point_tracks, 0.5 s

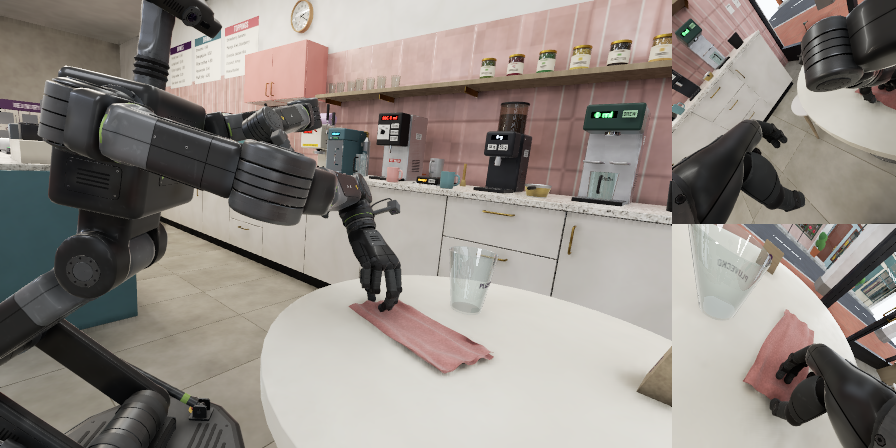R 84 147 693, -6 98 17, 48 17 -86, 29, tips 15 24 125, 24 67 126, 6 68 125, -10 41 66, -21 39 60. L -70 -28 866, -4 98 18, -95 2 -32, 76, tips 15 -1 125, 23 -92 126, 6 -92 125, -10 -41 66, -21 -39 60. Camera 279, 7 -98 -18
0: (383.1, 238.4, 0.673)
1: (371.1, 294.7, 0.714)
2: (385.8, 303.6, 0.672)
3: (0.015, 0.024, 0.125)
4: (0.024, 0.067, 0.126)
5: (0.006, 0.068, 0.125)
6: (-0.010, 0.041, 0.066)
7: (-0.021, 0.039, 0.060)
10: (307.2, 161.2, 0.844)
11: (286.3, 211.7, 0.851)
12: (324.8, 211.4, 0.881)
13: (0.015, -0.001, 0.125)
14: (0.023, -0.092, 0.126)
15: (0.006, -0.092, 0.125)
16: (-0.010, -0.041, 0.066)
17: (-0.021, -0.039, 0.060)

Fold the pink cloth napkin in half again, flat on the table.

0: (385.2, 240.4, 0.667)
1: (375.5, 298.6, 0.700)
2: (384.9, 304.4, 0.674)
3: (0.015, 0.033, 0.125)
4: (0.024, 0.056, 0.126)
5: (0.006, 0.058, 0.126)
6: (-0.011, 0.041, 0.066)
10: (307.3, 161.4, 0.844)
11: (286.4, 211.8, 0.851)
12: (324.8, 211.5, 0.881)
17: (-0.021, -0.039, 0.059)
